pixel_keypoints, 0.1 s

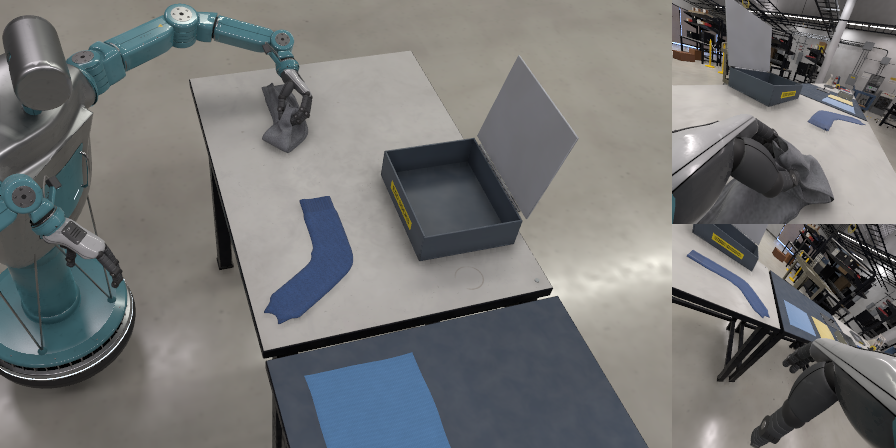R -492 94 1516, -6 67 74, 94 30 -19, 93, tips 15 -7 124, 22 101 125, 4 101 125. L -132 -289 2032, -37 92 -12, -91 -34 22, 17, tips 15 -31 124, 21 -64 124, 4 -63 125. Base. Camera 1379, 6 -66 -75

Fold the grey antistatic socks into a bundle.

Rm500499500 L468280501444335502459343501t500504500i500497501m500496500 B500500500
